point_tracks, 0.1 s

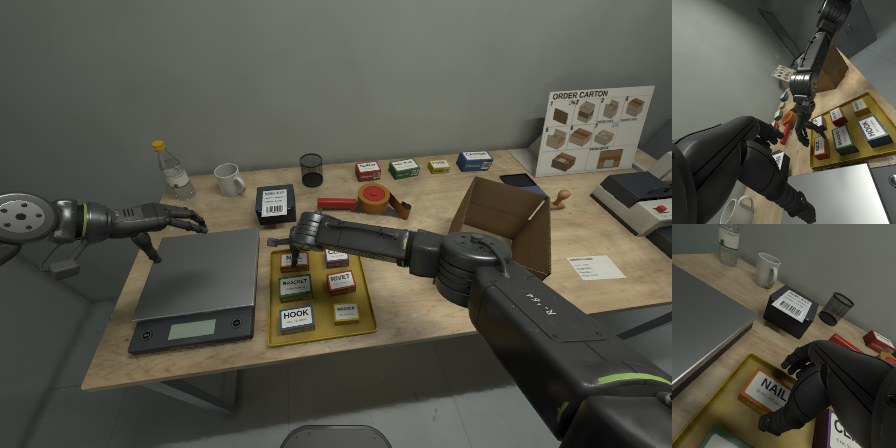R -116 79 719, -24 73 63, -14 -67 73, 63, tips 12 1 104, 18 77 105, 4 77 105, -10 78 102, -24 78 90. L -300 37 508, 21 52 82, -79 59 -17, 81, tips 12 10 103, 18 -89 104, 3 -90 105, -10 -90 102, -23 -88 86. Base. Head 0 49. Camera 1538, 0 -66 -75
0: (299.3, 219.4, 0.643)
1: (292.7, 264.1, 0.689)
2: (292.1, 241.1, 0.749)
3: (0.012, 0.001, 0.104)
4: (0.018, 0.077, 0.105)
5: (0.004, 0.077, 0.105)
6: (-0.010, 0.078, 0.102)
7: (-0.024, 0.078, 0.090)
10: (124.6, 206.3, 0.409)
11: (155.1, 258.3, 0.499)
12: (201.8, 226.8, 0.517)
13: (0.012, 0.010, 0.103)
14: (0.018, -0.089, 0.104)
15: (0.003, -0.090, 0.105)
16: (-0.010, -0.090, 0.102)
17: (-0.023, -0.088, 0.086)
base: (0.000, 0.000, 0.000)
head: (0.000, 0.849)

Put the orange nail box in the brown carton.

0: (300.3, 226.9, 0.662)
1: (293.7, 270.0, 0.707)
2: (293.0, 247.0, 0.768)
4: (0.018, 0.076, 0.105)
6: (-0.010, 0.077, 0.102)
7: (-0.023, 0.078, 0.091)
13: (0.013, 0.010, 0.103)
14: (0.018, -0.089, 0.105)
15: (0.004, -0.090, 0.105)
16: (-0.010, -0.090, 0.103)
17: (-0.024, -0.088, 0.086)
head: (-0.002, 0.849)
